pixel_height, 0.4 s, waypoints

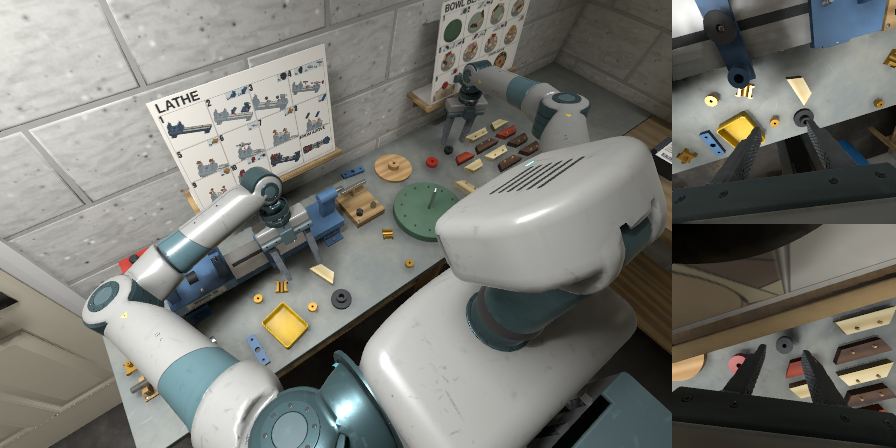R 441 856 989, -1 100 -1, 99 1 16, 59. L -74 792 426, 29 93 -23, 86 -14 49, 76. Base. Camera 926, 1 82 58, 100 -1 0

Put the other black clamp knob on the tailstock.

R452139070 L311273112478448487505 B500500500
